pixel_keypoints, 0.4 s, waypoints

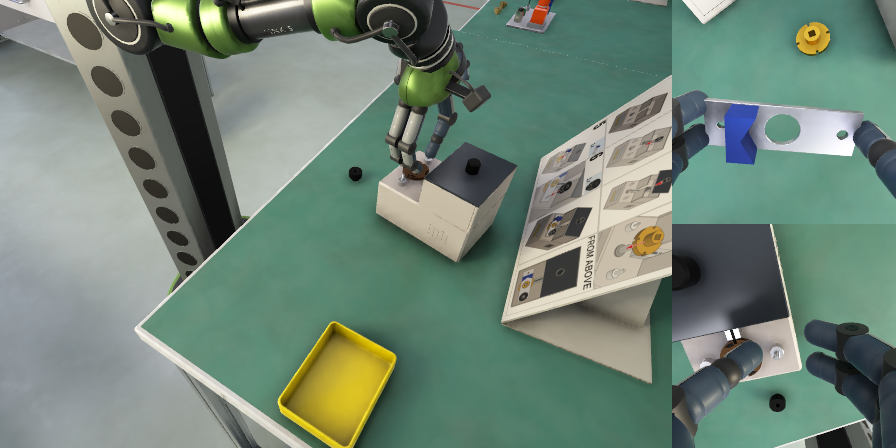R 123 -100 575, 4 73 69, -76 47 -45, 27, tips 0 -22 145, 12 21 146, -12 21 146. L 196 -266 773, 47 81 34, -85 53 -9, 90, tips 0 53 146, 12 -54 147, -12 -54 147. Base. Camera 522, 0 -67 -74

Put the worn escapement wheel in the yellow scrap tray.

R596282609591376606574398602t500500500i500500500m500500500 L575204500579313501619277499t500469497i500525499m500527499 B500500500
